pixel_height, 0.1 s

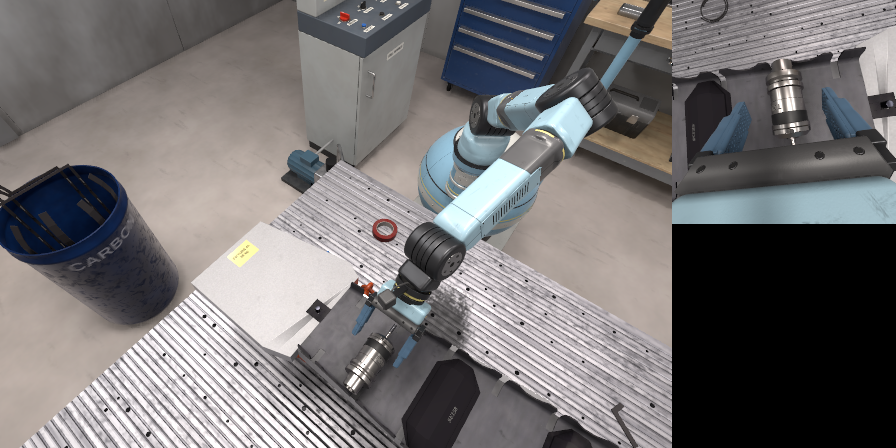R 87 735 234, -41 76 -50, -78 0 63, 89. Camera 836, 0 81 58, 100 0 0

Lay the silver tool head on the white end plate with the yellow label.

R375347083500499500487
